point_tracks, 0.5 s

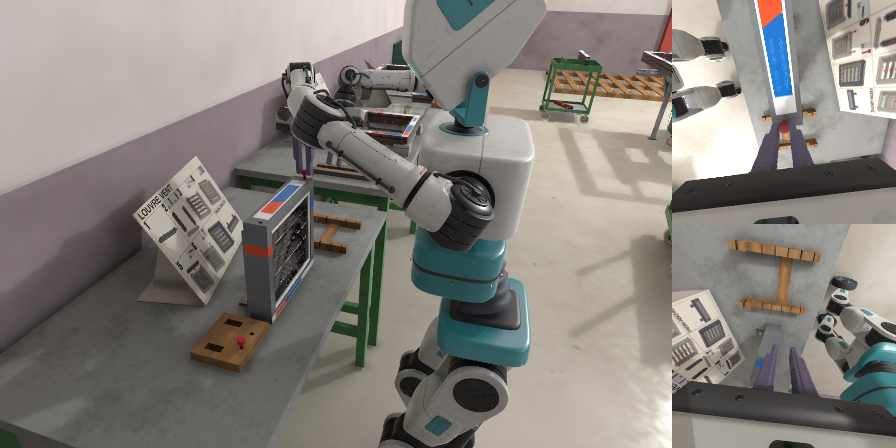R -5 -191 1394, -17 99 1, 95 17 -26, 20. L -86 -151 1253, 0 80 61, -95 -19 25, 18. Base. Camera 772, 2 -88 -47
0: (340.0, 121.9, 1.393)
1: (327.0, 159.8, 1.399)
2: (339.6, 161.5, 1.389)
10: (301.7, 127.9, 1.180)
11: (297.1, 167.0, 1.257)
12: (310.1, 169.3, 1.248)
base: (0.000, 0.000, 0.000)

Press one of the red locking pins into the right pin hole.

0: (339.7, 122.0, 1.393)
1: (326.8, 159.9, 1.400)
2: (339.3, 161.6, 1.390)
10: (301.9, 132.2, 1.186)
11: (300.3, 171.5, 1.261)
12: (307.1, 172.7, 1.256)
